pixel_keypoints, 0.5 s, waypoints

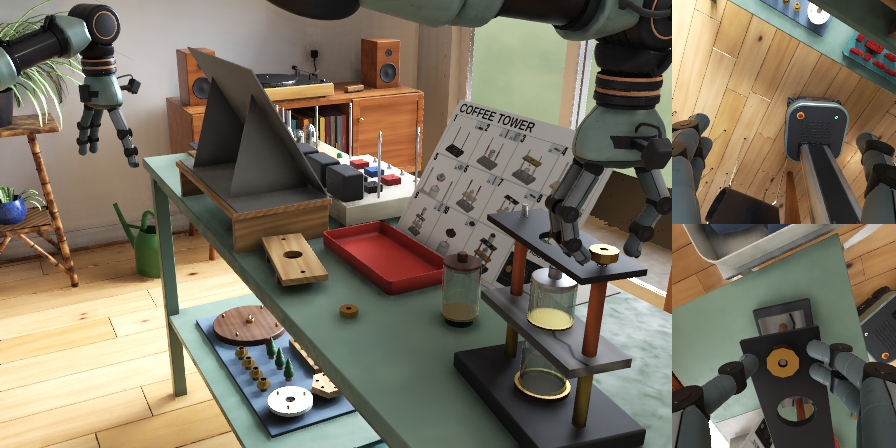R 281 21 715, 0 94 35, -99 5 -12, 45, tips 0 -32 146, 12 28 146, -12 31 146. L -428 -134 1291, 0 93 35, 77 22 -59, 126, tips 0 75 145, 12 -74 147, -12 -74 147. Base. Camera 525, 0 -93 -36

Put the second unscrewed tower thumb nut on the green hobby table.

R781361501794539471736519531t500501500i500501500m500499501 L267298500 B500500500
